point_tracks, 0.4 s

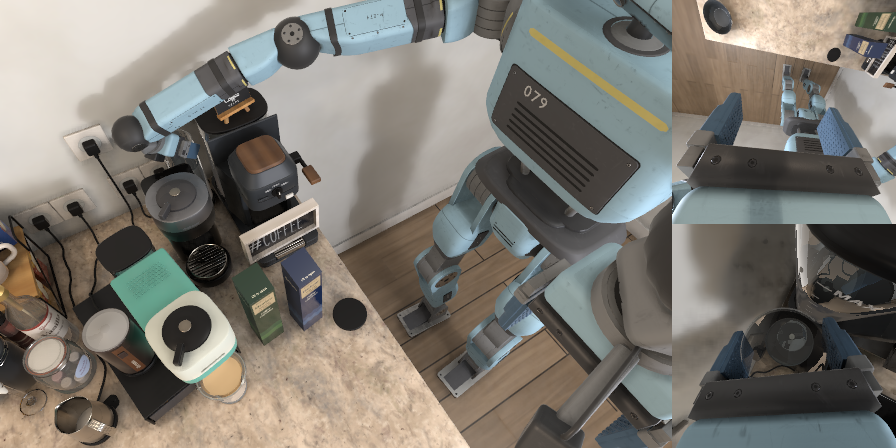R -398 -200 1123, 23 -4 97, 91 35 -21, 86. L 182 110 346, -2 55 84, -52 -72 46, 94. Camera 1076, 2 -55 -84
0: (146.4, 136.6, 1.006)
1: (159.6, 137.4, 1.134)
2: (194.9, 150.5, 1.112)
10: (669.7, 302.9, 0.245)
11: (517.4, 304.7, 0.372)
12: (629.2, 432.7, 0.320)

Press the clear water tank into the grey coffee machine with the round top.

0: (145.6, 137.3, 1.007)
1: (157.9, 137.5, 1.135)
2: (195.8, 151.4, 1.111)
10: (663.6, 303.3, 0.246)
11: (513.7, 305.1, 0.372)
12: (625.0, 433.0, 0.320)
